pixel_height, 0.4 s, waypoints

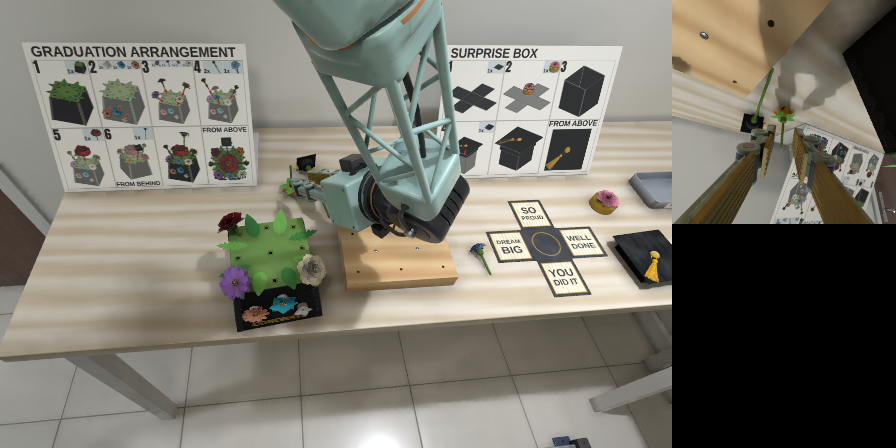R -23 581 546, -50 59 63, -80 -4 -60, 29. Base. Camera 671, 5 80 60, 100 -6 0

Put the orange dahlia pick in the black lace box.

R304181082500500498500 B500500500
